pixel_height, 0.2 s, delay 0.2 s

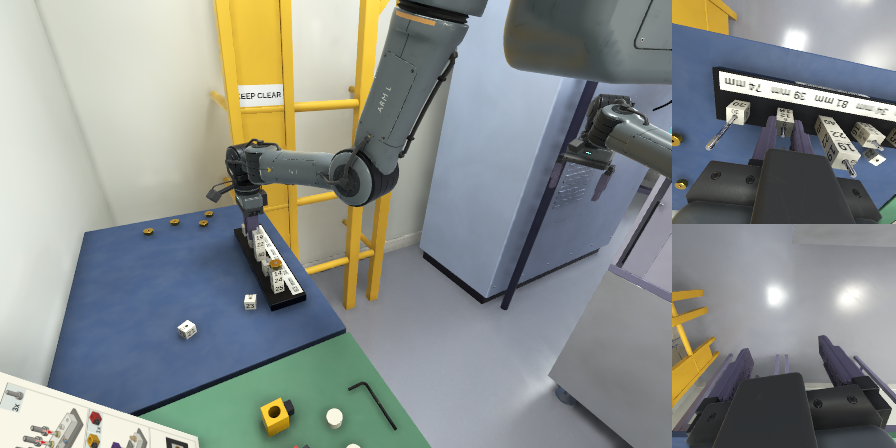R 664 341 822, 0 100 0, 64 0 -77, 94. L -215 472 764, 0 100 0, 47 0 -88, 23. Base. Camera 538, 2 50 87, 100 -3 0

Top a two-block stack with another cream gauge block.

R573188197 L251231067500500500517 B500500500
